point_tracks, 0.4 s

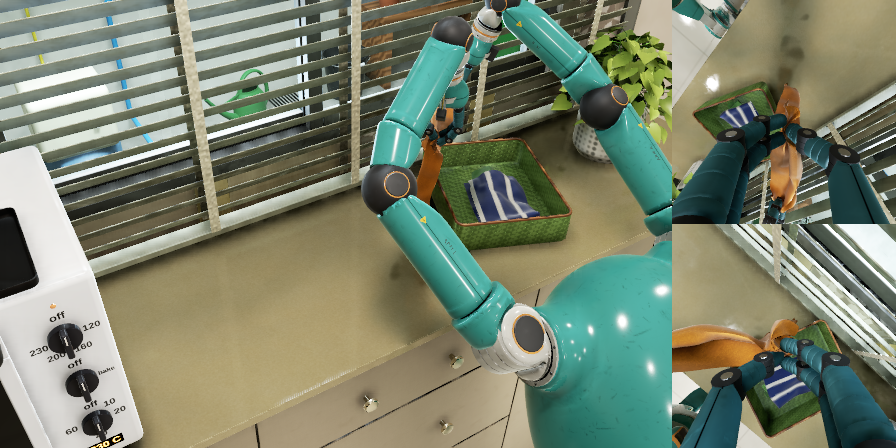R 264 -304 1536, -31 64 70, 26 -65 71, 0, tips 0 -8 146, 12 4 147, -12 3 146. L 208 -179 1376, 2 63 77, -97 -18 17, 0, tips 0 11 146, 12 -5 147, -12 -5 147. Base. Camera 1055, -1 -78 -62
0: (476.2, 44.1, 1.451)
1: (451.5, 90.3, 1.529)
2: (452.8, 85.8, 1.543)
3: (0.000, -0.008, 0.146)
4: (0.012, 0.004, 0.147)
5: (-0.012, 0.003, 0.146)
10: (444.3, 87.4, 1.283)
11: (433.2, 133.4, 1.377)
12: (443.1, 134.9, 1.374)
13: (0.000, 0.011, 0.146)
14: (0.012, -0.005, 0.147)
15: (-0.012, -0.005, 0.147)
base: (0.000, 0.000, 0.000)

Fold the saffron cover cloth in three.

0: (476.0, 44.1, 1.452)
1: (451.3, 90.4, 1.529)
2: (452.6, 85.7, 1.544)
3: (0.000, 0.003, 0.141)
4: (0.012, -0.004, 0.143)
5: (-0.012, -0.005, 0.143)
10: (444.0, 87.3, 1.284)
11: (433.1, 133.3, 1.378)
12: (442.9, 134.8, 1.375)
13: (0.000, -0.001, 0.141)
14: (0.012, 0.004, 0.143)
15: (-0.012, 0.005, 0.143)
base: (0.000, 0.067, 0.002)
